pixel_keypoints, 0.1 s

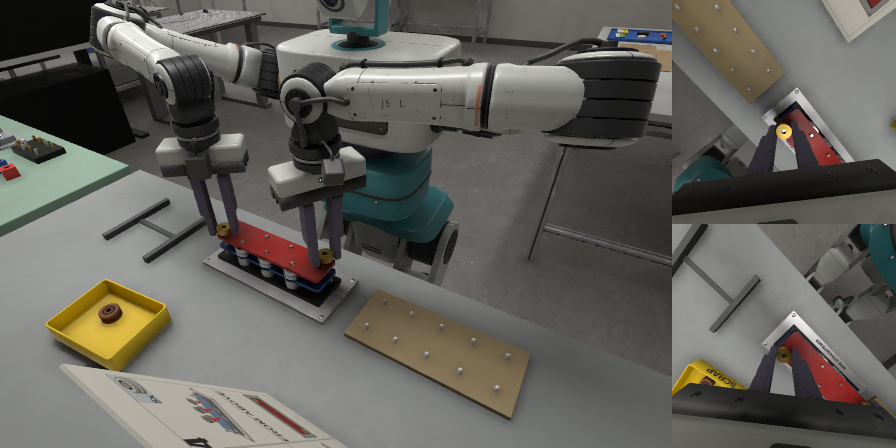R -202 4 701, 5 80 60, 100 -6 1, 27. L -18 48 629, 5 80 60, -90 29 -32, 27. Base. Camera 492, -5 -80 -60

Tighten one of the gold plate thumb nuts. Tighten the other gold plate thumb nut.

R371414500383500505391504494 L482449499482543511494543486 B500500500
